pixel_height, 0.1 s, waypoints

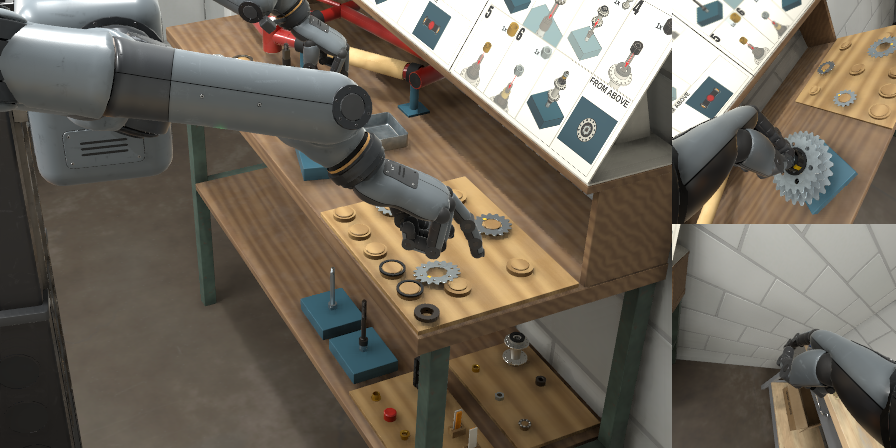R 97 731 1027, 9 100 -1, 99 -9 -12, 0, tips 35 77 95, 30 110 121, 6 40 65, -13 38 60. L -17 932 1838, -3 100 1, -100 -3 2, 0, tips 17 -40 123, 24 -50 125, 6 -49 124, -13 -41 59. Base. Camera 1094, 0 56 83, 100 0 0

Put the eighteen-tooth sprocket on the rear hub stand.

R420254363t500500500i500499500m500500500r500500500 L324082172500500500501t500499500i500498500m500498500r500501505 B500500500
